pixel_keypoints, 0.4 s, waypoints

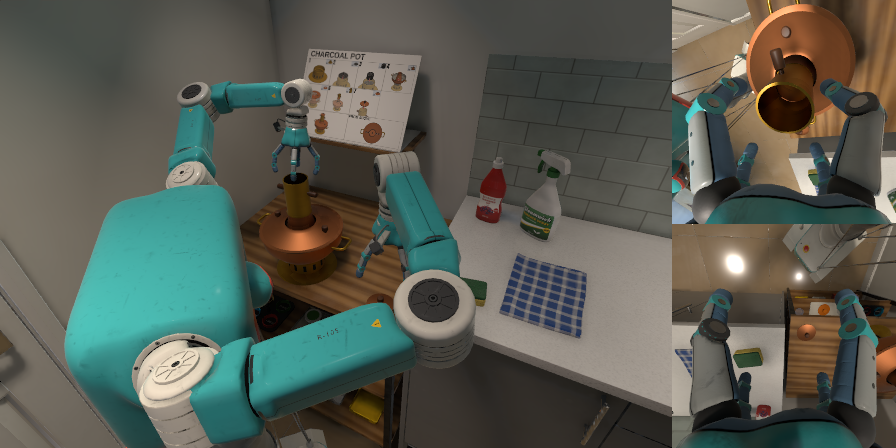R 118 83 801, 6 81 58, -29 -54 79, 126, tips 0 -73 123, 72 0 123, 0 72 123, -72 0 123. L -117 -158 1125, -7 88 46, 1 -46 89, 100, tips 0 56 123, 57 0 123, 0 -57 123, -56 0 123. Base. Camera 882, -6 -81 -58

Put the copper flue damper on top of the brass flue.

R557487500t500500500m500500500 L469357481469411473466429493t500487500i487500500m500514500r513500500
